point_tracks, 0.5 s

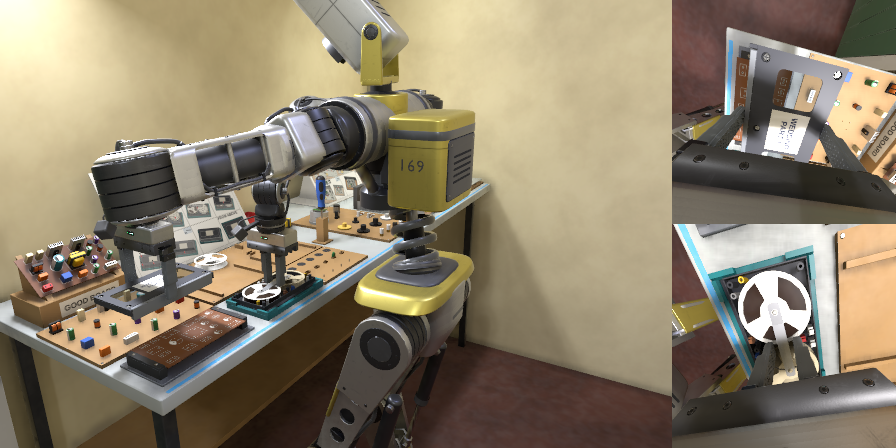R -141 126 1157, 2 95 30, -84 -14 52, 26. L -339 111 921, 2 95 30, -84 -14 52, 101. Base. Camera 1304, -2 -95 -30
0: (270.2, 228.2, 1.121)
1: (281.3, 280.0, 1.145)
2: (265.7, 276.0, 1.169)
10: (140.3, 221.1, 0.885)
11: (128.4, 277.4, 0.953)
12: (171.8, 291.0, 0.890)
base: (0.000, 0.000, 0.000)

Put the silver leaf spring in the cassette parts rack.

0: (270.1, 223.3, 1.119)
1: (278.2, 274.6, 1.147)
2: (268.4, 272.2, 1.162)
10: (140.2, 221.0, 0.885)
11: (129.4, 277.6, 0.951)
12: (170.6, 290.5, 0.891)
